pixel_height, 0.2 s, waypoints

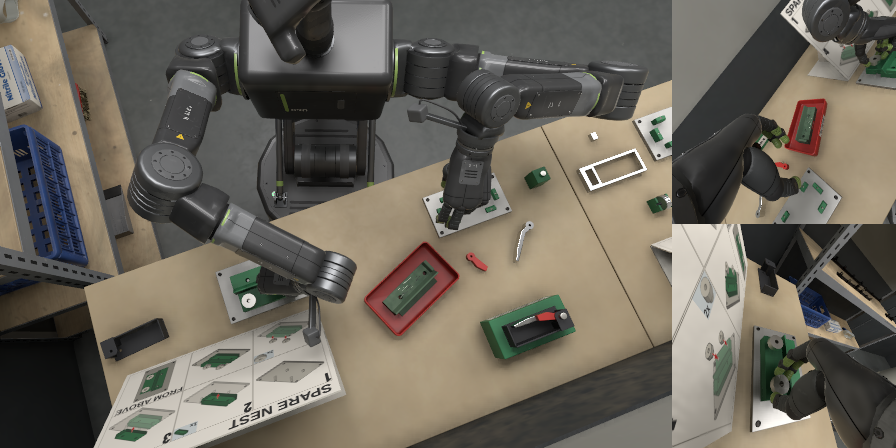R -111 954 91, 0 100 0, -99 0 15, 23, tips 15 25 124, 24 62 126, 7 63 126, -10 43 56, -22 42 51. L 205 817 240, 0 100 0, 9 0 100, 52, tips 15 -13 124, 23 -80 125, 6 -81 125, -10 -41 66, -21 -39 59. Base. Camera 1009, 0 97 23, 100 0 0

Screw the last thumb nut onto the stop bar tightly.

R282286054501500500522t500491500i500515499m499512500r500498504l501498503 L444199192500499500499t500501500i500500500m500500500r500500500l500500500 B500499500
